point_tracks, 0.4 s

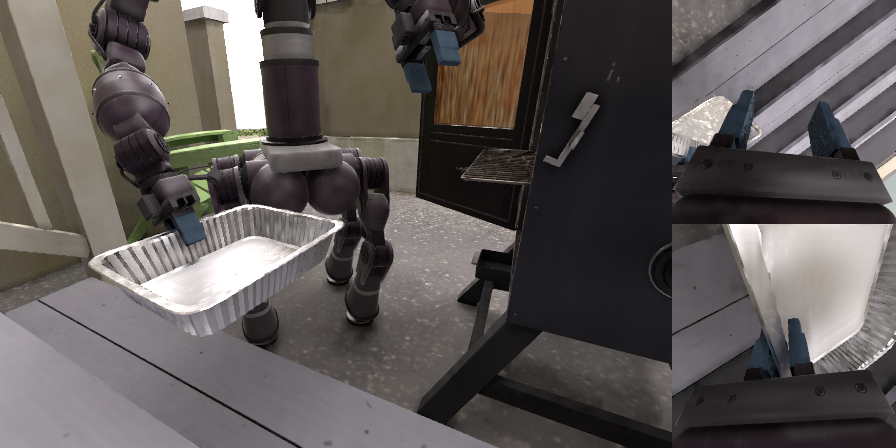R -261 26 590, 48 88 3, 68 -35 -64, 13. L 158 -247 533, 22 96 -16, 37 -24 -90, 60. Camera 715, -3 -93 -36
0: (156.9, 178.4, 0.586)
1: (186.2, 240.2, 0.601)
2: (193.6, 234.3, 0.580)
10: (413.6, 7.9, 0.553)
11: (449.2, 53.8, 0.497)
12: (417.7, 86.1, 0.569)

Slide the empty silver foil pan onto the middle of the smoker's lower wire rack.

0: (163.6, 167.0, 0.578)
1: (195.7, 228.2, 0.590)
2: (200.8, 224.3, 0.578)
10: (405.5, 11.1, 0.568)
11: (436.7, 55.7, 0.510)
12: (409.6, 87.2, 0.584)
